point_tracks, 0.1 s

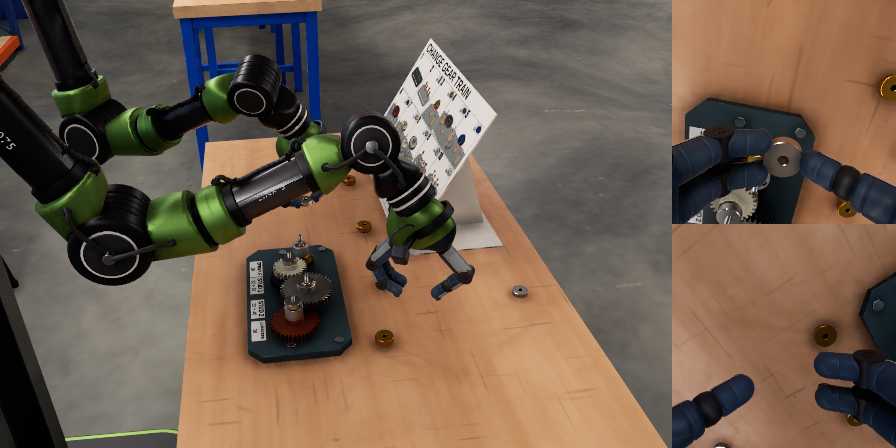R 114 98 931, 3 85 53, -93 -17 32, 37, tips 0 -27 129, 12 27 130, -12 27 130. L -54 -37 1177, 2 84 54, 97 -13 18, 18, tips 0 18 128, 12 -16 131, -12 -17 131. Base. Camera 698, -2 -85 -53
0: (420.1, 220.4, 0.867)
1: (436.6, 297.5, 0.922)
2: (396.9, 289.2, 0.940)
3: (0.000, -0.027, 0.129)
4: (0.012, 0.027, 0.130)
5: (-0.012, 0.027, 0.130)
10: (301.7, 140.1, 1.112)
11: (315.1, 200.5, 1.180)
12: (294.0, 203.2, 1.174)
13: (0.000, 0.018, 0.128)
14: (0.012, -0.016, 0.131)
15: (-0.012, -0.017, 0.131)
base: (0.000, 0.000, 0.000)

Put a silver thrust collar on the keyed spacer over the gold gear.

0: (420.0, 220.3, 0.867)
1: (436.7, 297.5, 0.922)
2: (396.7, 289.0, 0.940)
3: (0.000, -0.028, 0.129)
10: (296.9, 150.4, 1.079)
11: (307.4, 213.0, 1.144)
12: (293.8, 214.1, 1.142)
13: (0.000, 0.015, 0.127)
14: (0.012, -0.013, 0.129)
15: (-0.012, -0.014, 0.129)
